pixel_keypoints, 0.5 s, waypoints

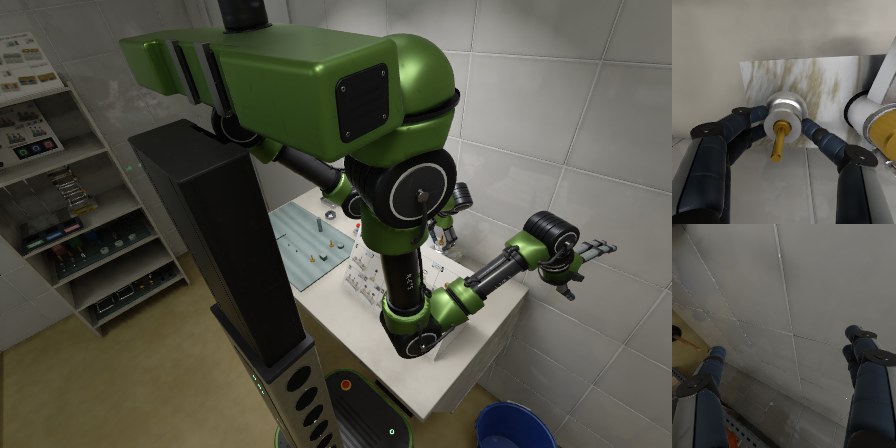R 611 116 782, 88 16 45, 33 -88 -34, 126, tips 0 -75 146, 12 74 147, -12 74 147. L 390 71 1194, 18 82 55, -54 -38 75, 33, tips 0 26 145, 12 -25 147, -12 -24 147. Base. Camera 939, -12 -78 -61

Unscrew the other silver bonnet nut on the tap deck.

R720563500731606500766531500t500500500i500500500m500500500 L603488496598525490609528508t500484496i500512497m500512496 B500500500
